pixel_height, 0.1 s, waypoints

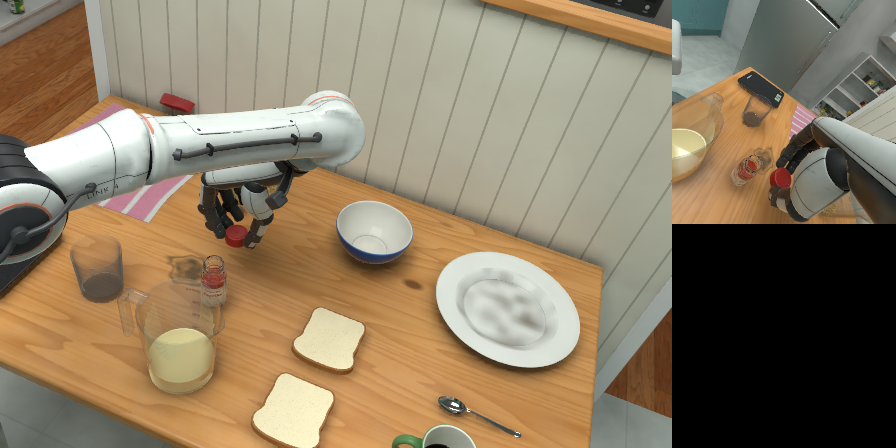R -66 740 745, 2 100 2, -90 1 44, 31, tips 22 40 176, 30 92 178, 6 93 178, -18 87 173, -39 90 155. Camera 873, 9 68 73, 99 -14 0

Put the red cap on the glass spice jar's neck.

R221236140498486501485t500511498i500494499m500494498r500501500l499501500
